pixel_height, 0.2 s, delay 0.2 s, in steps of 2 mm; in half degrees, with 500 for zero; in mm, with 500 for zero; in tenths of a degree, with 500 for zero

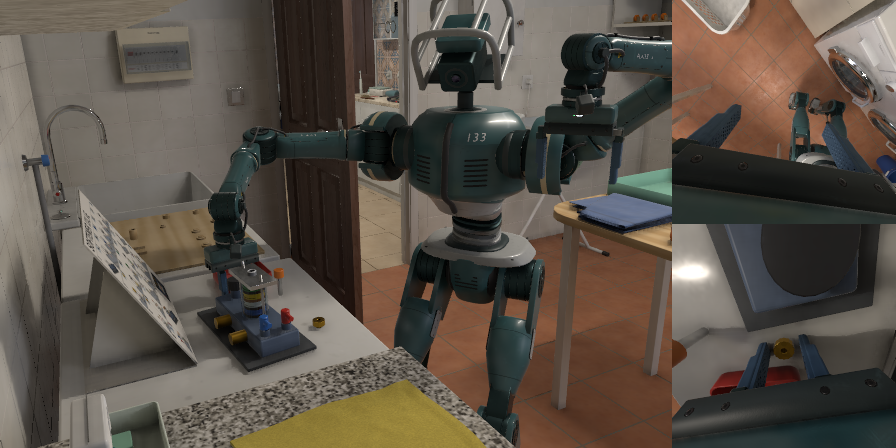R -255 548 1225, 0 100 0, -85 1 -52, 40. L 417 254 1023, 0 100 0, -85 0 53, 110. Base. Camera 1411, -1 30 95, 100 5 0

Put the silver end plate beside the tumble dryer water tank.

R234276454500500500530 B500500500
